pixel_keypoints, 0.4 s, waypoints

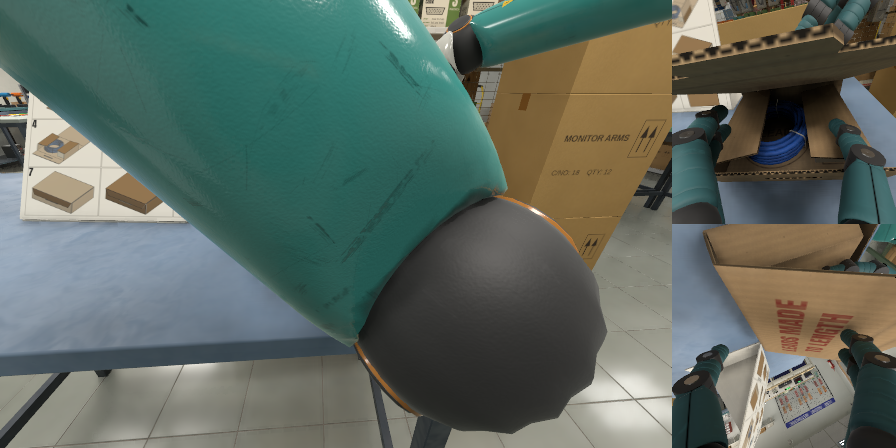R 37 -86 387, -66 75 2, 7 8 -99, 125, tips 0 -72 146, 12 70 147, -12 70 146. L 7 -6 318, -14 -13 98, 97 16 16, 113, tips 0 61 149, 12 -69 147, -12 -69 147. Base. Head -25 27. Camera 1068, 0 -89 -46

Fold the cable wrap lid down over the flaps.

R576323501517422496533402509t500500500i500501500m500500500 L533525513531505492480491526t500466498i500534503m500533503 B500500500
